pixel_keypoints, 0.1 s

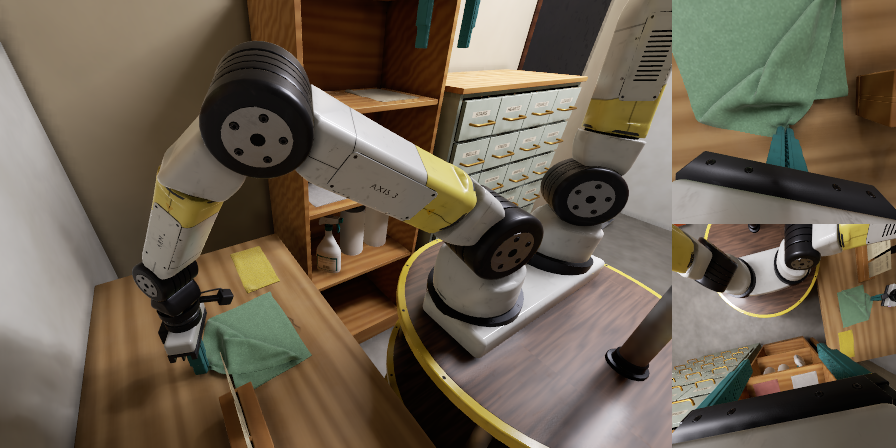R 219 -371 608, -1 85 53, -86 26 -44, 110. L -289 304 640, -1 85 52, 20 51 -84, 2. Camera 1363, 1 -85 -53

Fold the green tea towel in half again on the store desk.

R619125500627227500583226500 L353644497364711494367693502
